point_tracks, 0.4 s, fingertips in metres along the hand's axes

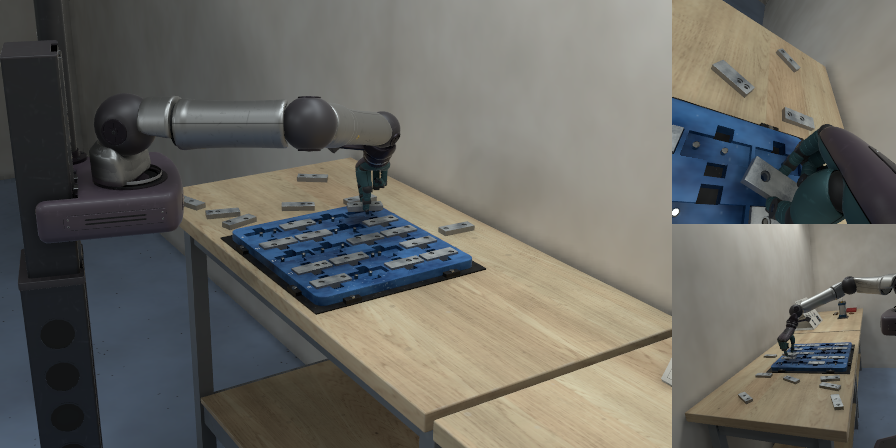R 67 -48 2171, 0 93 37, -14 -36 92, 12, tips 16 28 124, 15 66 125, 6 43 69, -10 40 63, -19 34 62. Base. Camera 810, 0 -93 -37
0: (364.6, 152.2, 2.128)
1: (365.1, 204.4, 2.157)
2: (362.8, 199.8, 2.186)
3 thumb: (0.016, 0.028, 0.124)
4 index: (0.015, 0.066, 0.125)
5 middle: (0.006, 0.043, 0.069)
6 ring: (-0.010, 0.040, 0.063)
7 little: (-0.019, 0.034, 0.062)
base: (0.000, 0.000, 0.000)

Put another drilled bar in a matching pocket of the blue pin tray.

0: (339.5, 171.7, 2.005)
1: (341.6, 225.7, 2.040)
2: (337.4, 222.7, 2.056)
3 thumb: (0.020, 0.068, 0.103)
4 index: (0.023, 0.024, 0.101)
7 little: (-0.017, 0.034, 0.062)
